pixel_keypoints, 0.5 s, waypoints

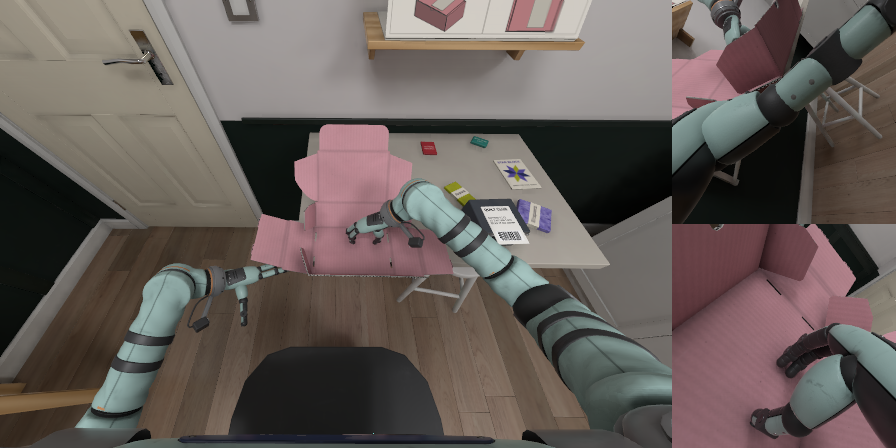R 78 46 614, 0 54 84, -100 -8 5, 45, tips 13 10 104, 18 69 105, 3 68 105. L -188 157 587, 22 43 87, -85 52 -4, 81, tips 102 -1 26, 23 -120 82, 3 -128 86. Base. Head 0 47. Camera 1314, 0 -55 -84

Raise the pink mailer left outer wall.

R532491521536528517518526516t505504501i500497501m499502502 L405517536415555534449539508t500500500i500498498m501498499 B500500500 E501500
